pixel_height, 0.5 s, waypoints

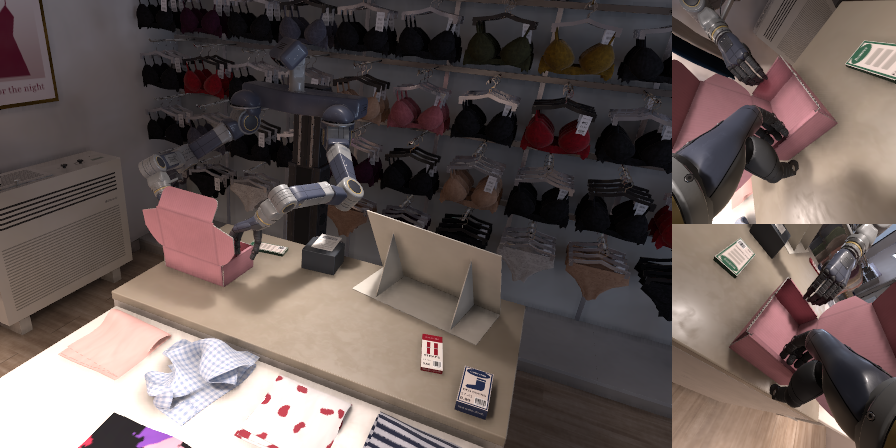R -492 733 1454, -9 98 -20, 90 -1 -44, 42, tips 15 18 124, 21 77 125, 4 74 124, -12 75 122, -28 77 109. L -239 726 1331, -12 98 -18, 89 2 -46, 42, tips 15 -18 125, 20 -76 126, 4 -75 125, -13 -75 122, -27 -78 109. Base. Camera 820, 3 41 91, 100 -7 0

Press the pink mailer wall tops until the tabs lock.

R176232088501500501499t500500500i500496500m500502502r500500500l500500500 L244255083500500497501t500500500i502498500m500500500r500500500l500500500 B500500500
